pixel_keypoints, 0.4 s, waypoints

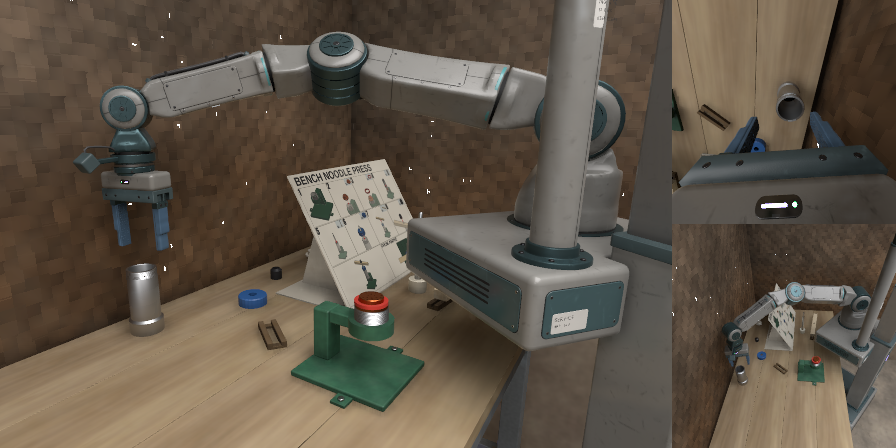R -338 29 794, 1 97 24, -93 -8 35, 74. Base. Camera 390, 0 -97 -24

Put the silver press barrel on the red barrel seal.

R294435509325539515279533504 B500500500
